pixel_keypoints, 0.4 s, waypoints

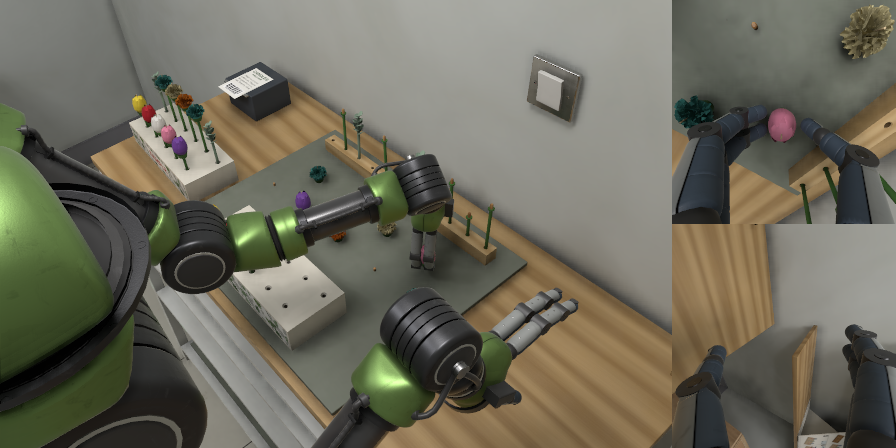R 242 156 775, 77 -7 64, 27 -87 -41, 126, tips 0 -75 146, 12 74 147, -12 74 147. L 166 50 1156, 8 71 70, 28 -69 66, 37, tips 0 27 145, 12 -27 146, -12 -26 147. Base. Camera 909, -8 -71 -70

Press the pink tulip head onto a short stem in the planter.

R635720500i500500500m500500500 L591469502591528498587555505t500494500i500506500m500507500 B500500500
